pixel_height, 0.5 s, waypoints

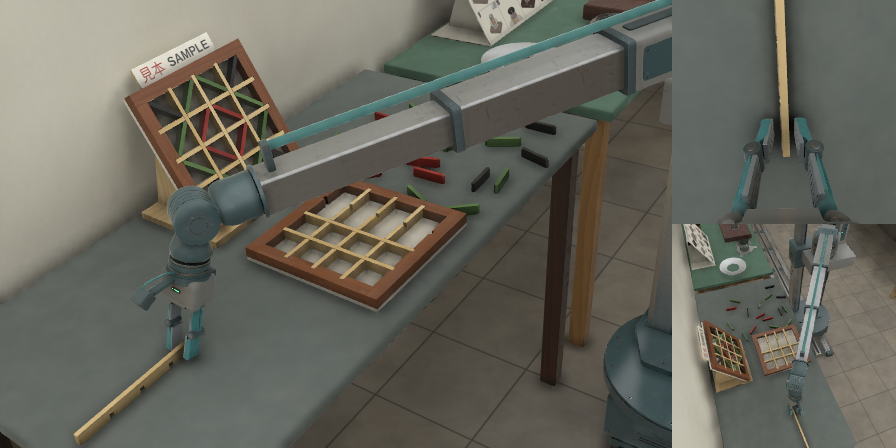R -325 888 1014, -23 96 -15, -81 -11 58, 24. Camera 910, -5 56 83, 100 9 0

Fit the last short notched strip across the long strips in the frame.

R182342022500499500476
